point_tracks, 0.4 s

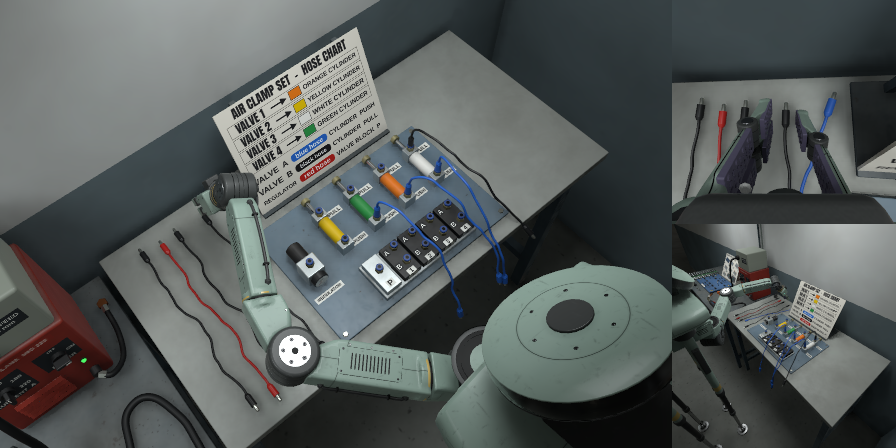R -309 -53 1512, -43 7 90, 76 -51 41, 26. Base. Camera 2236, -5 -49 -87
0: (219.3, 195.2, 1.404)
1: (197.7, 205.6, 1.502)
2: (213.8, 196.2, 1.521)
base: (0.000, 0.000, 0.000)

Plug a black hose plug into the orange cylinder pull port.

0: (219.9, 204.3, 1.457)
1: (195.9, 212.8, 1.550)
2: (211.9, 204.8, 1.572)
